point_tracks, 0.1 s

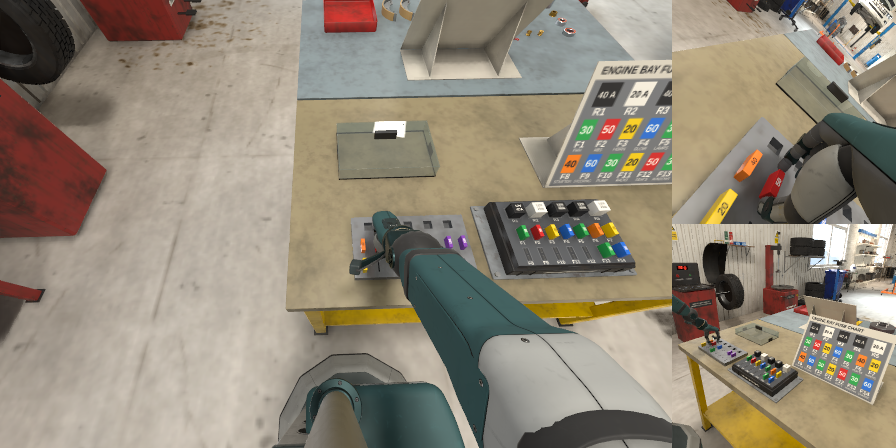R 99 45 622, 0 47 88, -3 -88 47, 20, tips 15 23 124, 15 72 125, 6 43 74. Base. Head 88 62. Camera 613, 0 -47 -88
0: (385.7, 217.2, 0.516)
1: (378.0, 250.1, 0.613)
2: (376.3, 234.5, 0.632)
3: (0.015, 0.023, 0.124)
4: (0.015, 0.072, 0.125)
5: (0.006, 0.043, 0.074)
base: (0.000, 0.000, 0.000)
head: (1.536, 1.082)

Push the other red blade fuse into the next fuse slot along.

0: (385.5, 218.0, 0.519)
1: (377.7, 250.5, 0.616)
2: (376.0, 235.1, 0.634)
4: (0.015, 0.070, 0.125)
5: (0.006, 0.044, 0.074)
